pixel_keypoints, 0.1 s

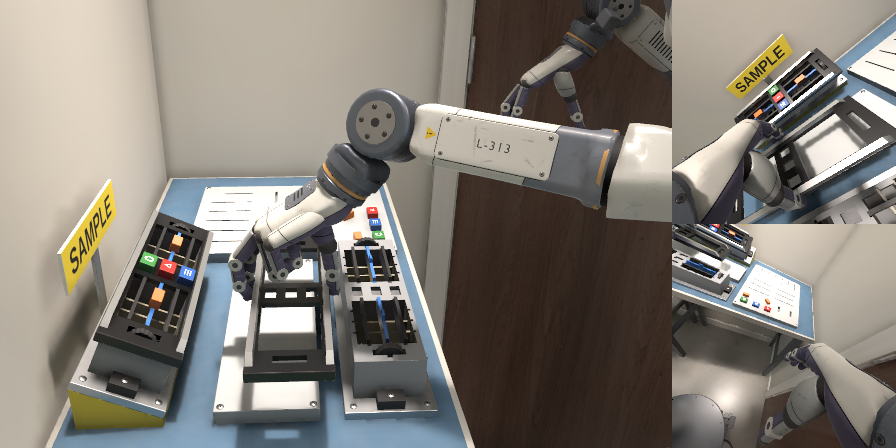R 357 -165 1110, 9 96 26, -97 2 24, 96, tips 15 -12 123, 21 106 124, 4 106 125, -13 107 122, -28 104 102. L -52 71 753, -1 90 44, 100 -1 4, 82, tips 15 2 125, 23 -96 126, 6 -96 125, -10 -43 56, -22 -42 51. Base. Camera 470, 1 -90 -44

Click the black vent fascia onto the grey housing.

R705249500 L455446502495586501421587502t501471500i499515501m500515499r500500500l500500500 B500500500
